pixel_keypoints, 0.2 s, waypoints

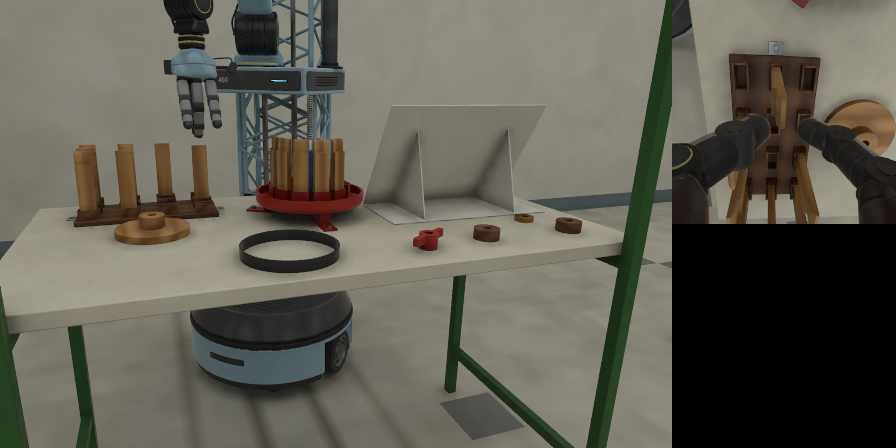R -327 -229 1212, 1 98 22, 34 20 -92, 21, tips 0 -23 176, 30 125 157, 0 21 178, -30 125 157. Base. Camera 1063, 2 -96 -28

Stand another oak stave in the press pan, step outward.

R359293506362370504364371509t500501500i500500500m500498500r500500500 B500500500
